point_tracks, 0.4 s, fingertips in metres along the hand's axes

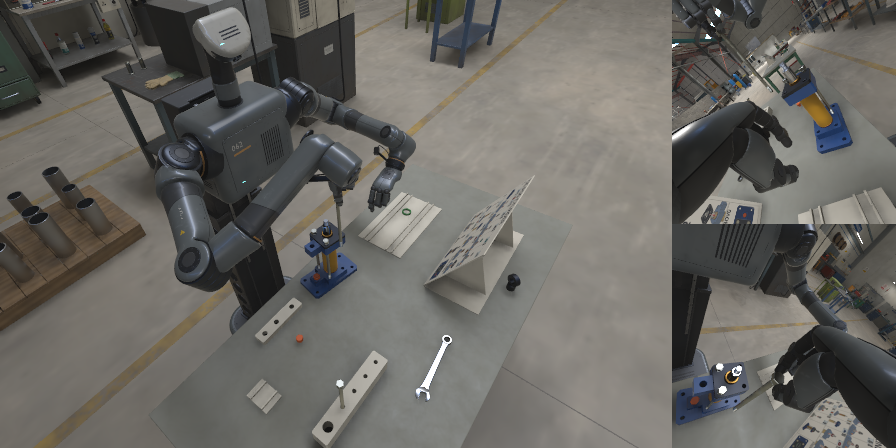R 10 -71 996, 5 67 74, 5 -75 66, 3, tips 16 33 123, 25 60 124, 6 45 64, -14 43 56. L 141 -60 1277, -8 85 52, 49 -42 76, 14, tips 16 -25 123, 25 -67 125, 6 -44 75, -13 -40 67. Base. Camera 1839, -6 -71 -70
0: (336.6, 160.8, 0.907)
1: (338.4, 199.5, 0.989)
2: (338.8, 193.5, 1.004)
3 thumb: (0.016, 0.033, 0.123)
4 index: (0.025, 0.060, 0.124)
5 middle: (0.006, 0.045, 0.064)
6 ring: (-0.014, 0.043, 0.056)
10: (381.3, 172.8, 1.215)
11: (378.3, 203.5, 1.290)
12: (374.2, 207.2, 1.265)
13 thumb: (0.016, -0.025, 0.123)
14 index: (0.025, -0.067, 0.125)
15 middle: (0.006, -0.044, 0.075)
16 ring: (-0.013, -0.040, 0.067)
base: (0.000, 0.000, 0.000)

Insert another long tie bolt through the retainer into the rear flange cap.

0: (336.0, 145.8, 0.944)
1: (338.1, 184.1, 1.027)
2: (336.6, 179.4, 1.040)
3 thumb: (0.018, 0.042, 0.120)
4 index: (0.024, 0.049, 0.121)
6 ring: (-0.013, 0.043, 0.056)
10: (381.3, 172.8, 1.215)
11: (378.3, 203.4, 1.290)
12: (374.2, 207.2, 1.264)
14 index: (0.026, -0.067, 0.124)
16 ring: (-0.013, -0.040, 0.066)
